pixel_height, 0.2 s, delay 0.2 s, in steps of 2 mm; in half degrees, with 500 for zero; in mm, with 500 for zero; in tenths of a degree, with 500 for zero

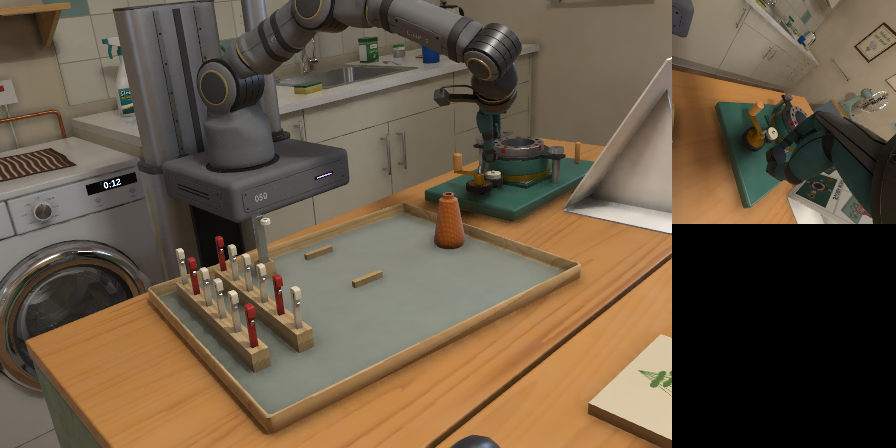R 238 285 1012, 3 100 7, 30 -8 95, 11, tips 12 23 104, 12 56 105, 6 37 53. Base. Camera 1264, -3 36 93, 100 9 0

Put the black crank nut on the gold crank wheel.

R478151482502473500489t501510498i501490498m500500500 B500500500
